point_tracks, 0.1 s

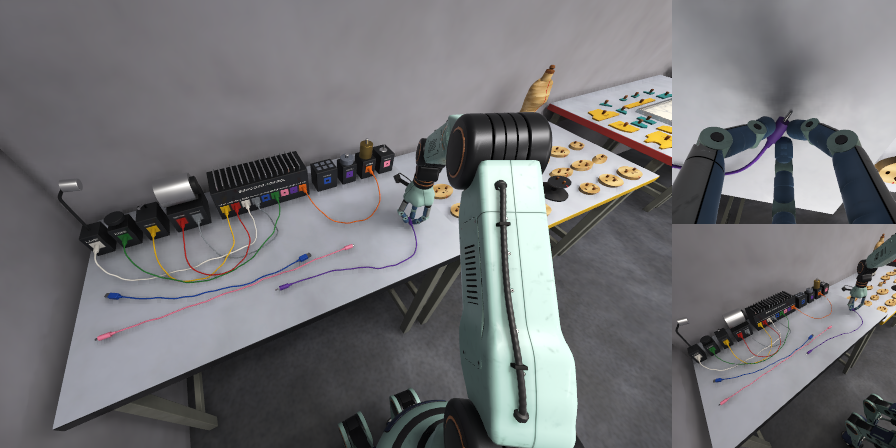R 255 -19 879, 0 67 74, 98 -14 13, 12, tips 0 -18 148, 10 6 147, -10 6 148. Base. Camera 681, 0 -67 -75
0: (419.5, 190.0, 0.789)
1: (406.5, 217.9, 0.877)
2: (415.4, 216.6, 0.881)
3: (0.000, -0.018, 0.148)
4: (0.010, 0.006, 0.147)
5: (-0.010, 0.006, 0.148)
base: (0.000, 0.000, 0.000)

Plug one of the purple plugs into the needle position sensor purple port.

0: (415.4, 189.6, 0.790)
1: (404.4, 217.5, 0.877)
2: (409.8, 216.3, 0.881)
3: (0.000, -0.012, 0.146)
4: (0.010, 0.003, 0.147)
5: (-0.010, 0.003, 0.147)
